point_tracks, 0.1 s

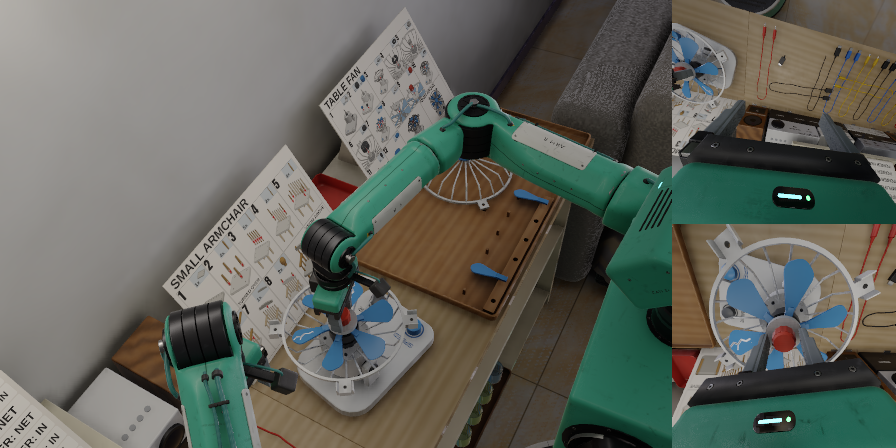R 10 168 1315, 10 64 76, -33 74 -58, 44. L -130 261 969, 11 64 76, -47 71 -52, 110. Base. Camera 1322, -10 -64 -76
0: (333.7, 275.9, 1.224)
1: (345.9, 299.6, 1.333)
2: (334.7, 327.7, 1.296)
10: (219.8, 371.7, 0.878)
11: (213.3, 455.1, 0.935)
12: (264.9, 374.4, 1.003)
base: (0.000, 0.000, 0.000)

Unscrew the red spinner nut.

0: (333.6, 276.1, 1.223)
1: (352.3, 302.8, 1.327)
2: (328.1, 324.6, 1.302)
10: (219.8, 371.9, 0.877)
11: (213.1, 455.3, 0.935)
12: (264.8, 374.7, 1.003)
